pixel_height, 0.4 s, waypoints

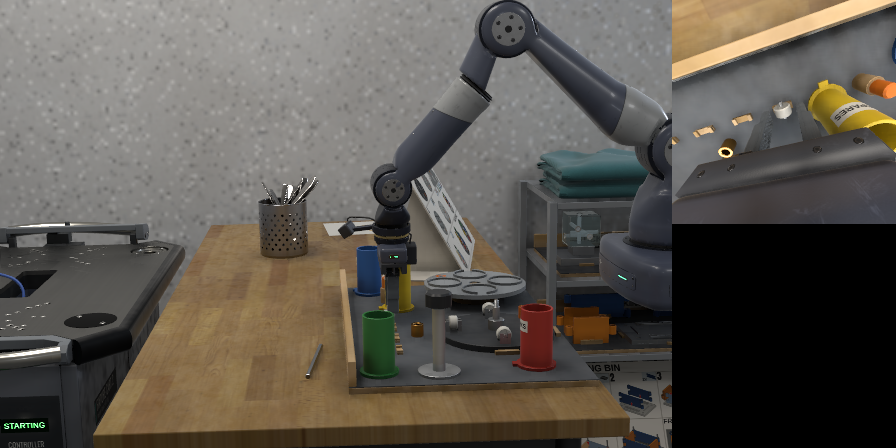R 91 490 1778, 0 100 9, -2 -9 100, 36. Base. Camera 534, -1 19 98, 100 3 0

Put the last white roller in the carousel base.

R391305037500500500500
